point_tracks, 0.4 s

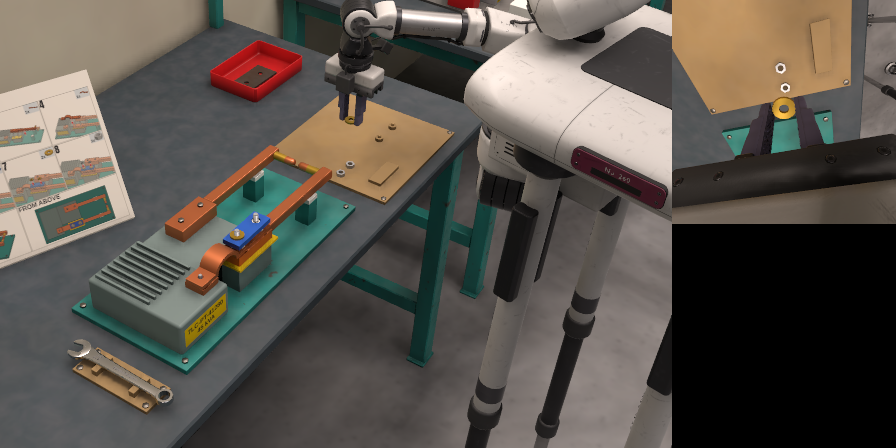R 31 -221 1930, -5 77 63, 84 37 -39, 25. Base. Camera 2044, 5 -77 -63
0: (354.0, 63.8, 1.853)
1: (341.1, 111.6, 1.938)
2: (359.6, 118.8, 1.921)
base: (0.000, 0.000, 0.000)

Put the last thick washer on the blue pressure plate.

0: (328.9, 82.2, 1.776)
1: (321.8, 133.4, 1.856)
2: (330.4, 136.8, 1.848)
